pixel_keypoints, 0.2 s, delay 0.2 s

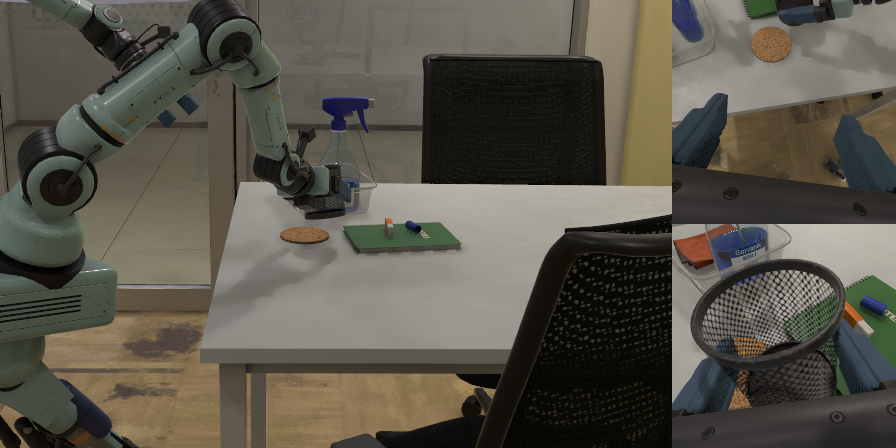R -22 -55 1814, 36 21 91, 93 -6 -36, 81. L -309 -220 1834, 66 75 7, -28 34 -90, 94. Camera 1337, 2 -96 -29

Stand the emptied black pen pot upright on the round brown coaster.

R439457503440463504483470507 L303264500
